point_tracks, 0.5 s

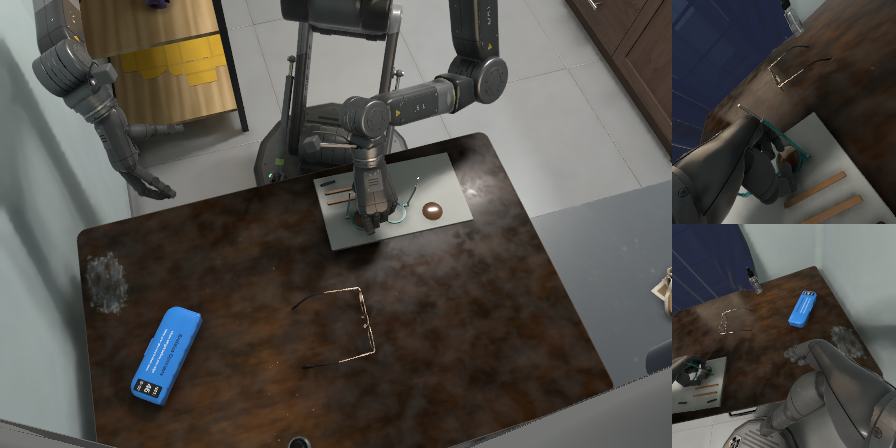R -291 -112 986, 71 15 69, -12 99 -9, 96, tips 15 -12 123, 21 106 124, 4 106 125, -13 107 122, -28 104 102. L 58 -12 1128, -1 45 89, -23 -87 44, 9, tips 17 -29 105, 18 -62 107, 6 -44 73, -10 -40 66, -21 -39 59. Base. Camera 1019, 1 -45 -89
0: (104.7, 143.2, 0.903)
1: (176.6, 128.4, 0.991)
2: (167.0, 192.1, 0.980)
3: (0.015, -0.012, 0.123)
4: (0.021, 0.106, 0.124)
5: (0.004, 0.106, 0.125)
6: (-0.013, 0.107, 0.122)
7: (-0.028, 0.104, 0.102)
10: (367.2, 187.3, 1.020)
11: (361.6, 211.2, 1.134)
12: (365.2, 223.4, 1.121)
13: (0.017, -0.029, 0.105)
14: (0.018, -0.062, 0.107)
15: (0.006, -0.044, 0.073)
16: (-0.010, -0.040, 0.066)
17: (-0.021, -0.039, 0.059)
base: (0.000, 0.000, 0.000)

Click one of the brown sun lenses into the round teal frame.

0: (104.8, 143.2, 0.903)
1: (176.6, 128.4, 0.991)
2: (167.0, 192.1, 0.980)
10: (367.9, 188.3, 1.025)
11: (362.2, 211.8, 1.139)
12: (365.9, 224.5, 1.126)
13: (0.017, -0.029, 0.106)
14: (0.017, -0.065, 0.108)
15: (0.006, -0.044, 0.075)
17: (-0.021, -0.039, 0.060)
